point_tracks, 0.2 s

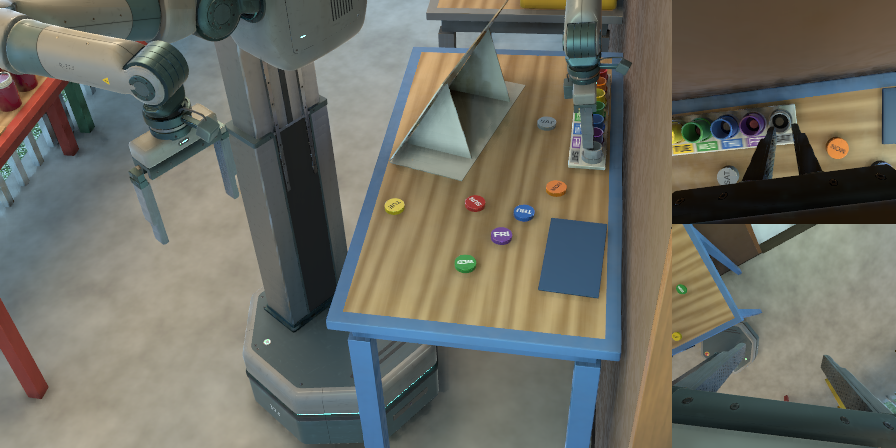R -220 -20 1394, 11 73 67, -73 52 -44, 128. L 580 -198 2029, 23 74 64, -21 68 -70, 26. Base. Camera 1356, -11 -73 -67
0: (178.4, 150.9, 1.313)
1: (232.6, 187.2, 1.427)
2: (157.5, 235.2, 1.361)
10: (584.6, 93.8, 1.952)
11: (587.1, 143.2, 2.012)
12: (587.4, 131.0, 2.045)
base: (0.000, 0.000, 0.000)

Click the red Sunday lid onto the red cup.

0: (178.3, 151.1, 1.313)
1: (232.5, 187.3, 1.426)
2: (157.4, 235.4, 1.361)
10: (562.8, 101.2, 1.938)
11: (568.3, 150.1, 1.999)
12: (566.2, 137.7, 2.032)
